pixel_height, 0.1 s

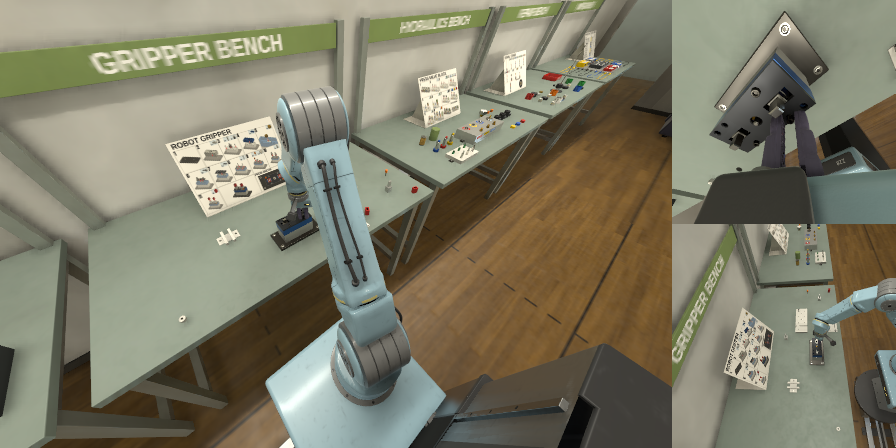R -124 569 576, 0 100 0, 100 0 8, 11. Base. Camera 666, 0 73 68, 100 0 0

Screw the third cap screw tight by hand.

R301215098500441500500 B500500500
